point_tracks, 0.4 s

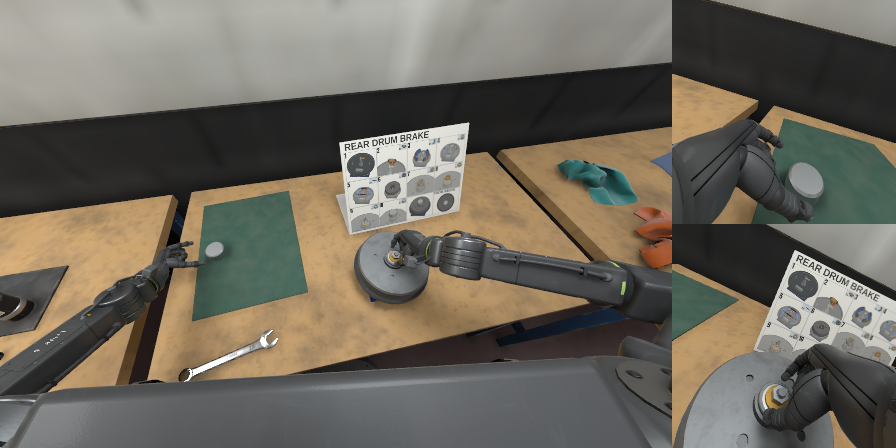R 157 79 590, -29 57 77, -6 -82 57, 26, tips 13 13 105, 12 66 105, 6 37 62, -8 34 55, -18 33 50. L -412 85 655, 61 -11 79, 67 60 -43, 51, tips 12 4 104, 13 -83 105, 6 -37 62, -8 -34 56, -18 -33 50. Base. Head -3 54. Camera 651, 0 -58 -81
0: (421.4, 228.0, 0.498)
1: (396.5, 260.9, 0.577)
2: (392.8, 245.4, 0.603)
3: (0.013, 0.013, 0.105)
4: (0.012, 0.066, 0.105)
5: (0.006, 0.037, 0.062)
6: (-0.008, 0.034, 0.055)
7: (-0.018, 0.033, 0.050)
10: (141.4, 262.0, 0.561)
11: (199.1, 260.2, 0.640)
12: (189.5, 244.2, 0.671)
13: (0.012, 0.004, 0.104)
14: (0.013, -0.083, 0.105)
15: (0.006, -0.037, 0.062)
16: (-0.008, -0.034, 0.056)
17: (-0.018, -0.033, 0.050)
base: (0.000, 0.000, 0.000)
head: (-0.051, 0.950)

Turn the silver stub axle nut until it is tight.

0: (436.4, 235.3, 0.507)
1: (396.7, 261.4, 0.577)
2: (395.0, 245.8, 0.603)
7: (-0.018, 0.033, 0.049)
10: (141.4, 262.1, 0.561)
11: (199.2, 260.2, 0.640)
12: (189.5, 244.2, 0.671)
14: (0.012, -0.083, 0.105)
